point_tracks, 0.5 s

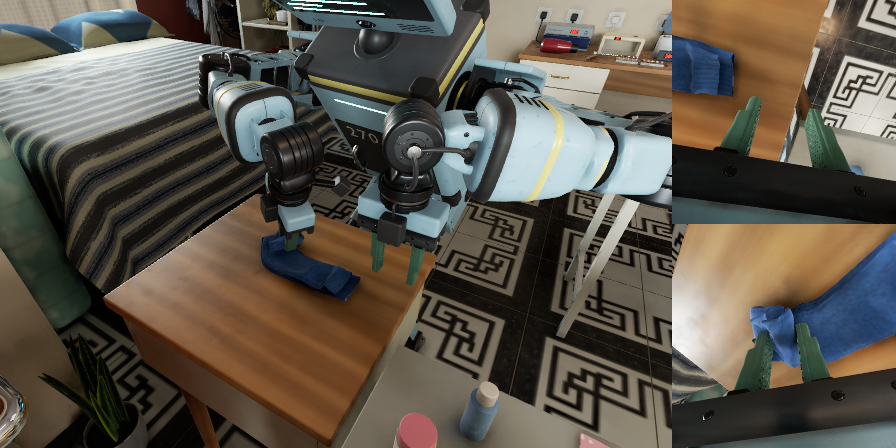R -90 24 699, -13 62 78, 40 75 -53, 25. L 87 66 563, -1 81 58, 87 30 -40, 44. Base. Camera 620, 1 -81 -58
0: (288.8, 192.1, 0.606)
1: (282.4, 227.1, 0.711)
2: (290.6, 245.7, 0.687)
10: (402.9, 199.2, 0.493)
11: (414.5, 275.4, 0.550)
12: (374.2, 260.4, 0.576)
base: (0.000, 0.000, 0.000)

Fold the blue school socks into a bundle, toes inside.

0: (288.7, 189.9, 0.603)
1: (282.8, 228.0, 0.708)
2: (294.4, 252.0, 0.670)
10: (402.6, 199.4, 0.493)
11: (414.4, 275.5, 0.550)
12: (374.2, 260.6, 0.576)
